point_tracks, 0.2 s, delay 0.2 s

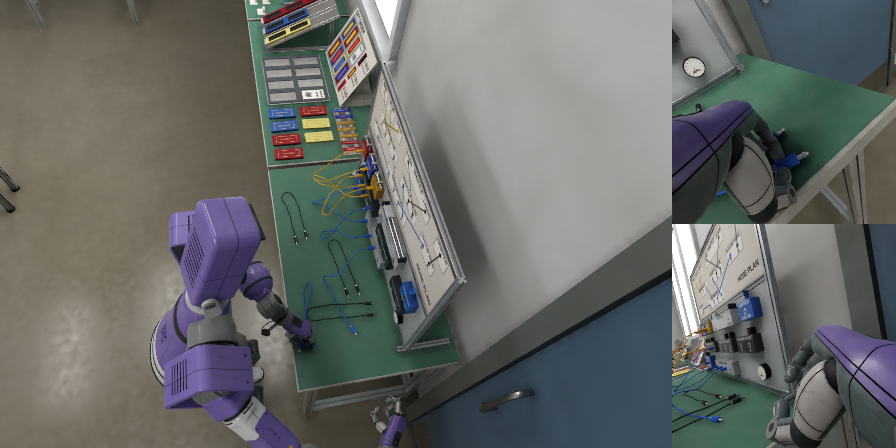R 145 562 1382, -30 -46 84, 76 -65 -8, 12, tips 18 28 106, 18 66 108, 6 43 74, -10 40 66. L -129 432 1580, -6 70 71, -99 -13 5, 1, tips 18 -37 105, 18 -61 107, 6 -44 65, -10 -42 58. Base. Camera 1576, 8 -52 -85
0: (397.0, 433.8, 1.282)
1: (377.1, 404.2, 1.383)
2: (384.8, 398.0, 1.381)
3: (0.018, 0.028, 0.106)
4: (0.018, 0.066, 0.108)
5: (0.006, 0.043, 0.074)
6: (-0.010, 0.040, 0.066)
10: (299.3, 325.0, 1.495)
11: (296.5, 342.4, 1.581)
12: (302.2, 343.2, 1.580)
13: (0.018, -0.037, 0.105)
14: (0.018, -0.061, 0.107)
15: (0.006, -0.044, 0.065)
16: (-0.010, -0.042, 0.058)
base: (0.000, 0.000, 0.000)

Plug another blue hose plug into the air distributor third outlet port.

0: (397.1, 433.8, 1.282)
1: (377.2, 404.3, 1.384)
2: (384.9, 398.0, 1.381)
5: (0.006, 0.043, 0.073)
10: (299.1, 324.5, 1.488)
11: (296.4, 342.0, 1.574)
12: (301.9, 342.8, 1.573)
13: (0.018, -0.039, 0.105)
14: (0.018, -0.060, 0.107)
15: (0.006, -0.044, 0.067)
